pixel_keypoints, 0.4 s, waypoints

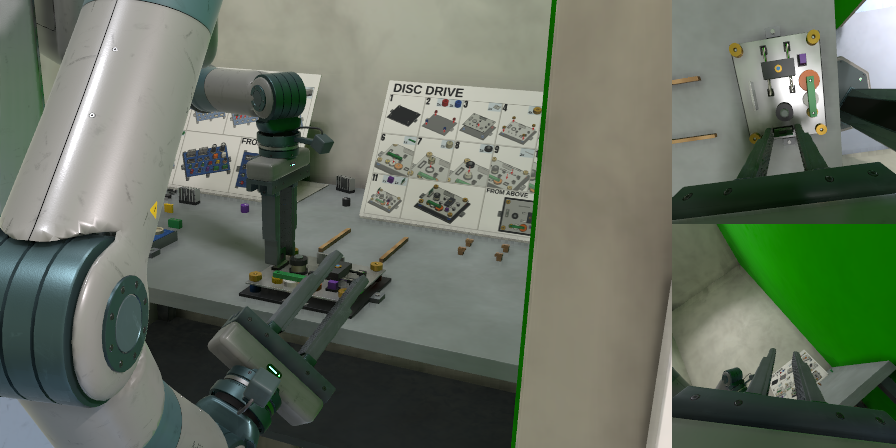R 9 58 916, 54 -66 53, 71 69 13, 30. L -92 47 1327, -1 95 32, -42 28 -86, 40. Base. Camera 512, 1 -95 -31

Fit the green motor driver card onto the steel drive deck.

R446690500491551500522596500 L445377495437491495454477495 B500500500
